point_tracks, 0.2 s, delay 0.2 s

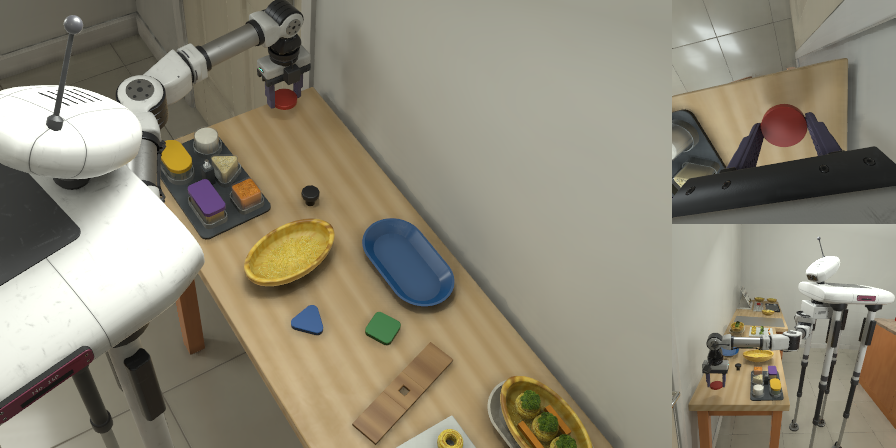R -119 -292 1924, -4 61 79, 84 -41 36, 59. Base. Camera 1418, 5 -61 -79
0: (282.9, 55.6, 1.829)
1: (268.3, 101.8, 1.910)
2: (297.9, 89.8, 1.938)
base: (0.000, 0.000, 0.000)

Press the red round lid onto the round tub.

0: (251.1, 60.0, 1.783)
1: (240.1, 106.2, 1.866)
2: (265.4, 96.0, 1.890)
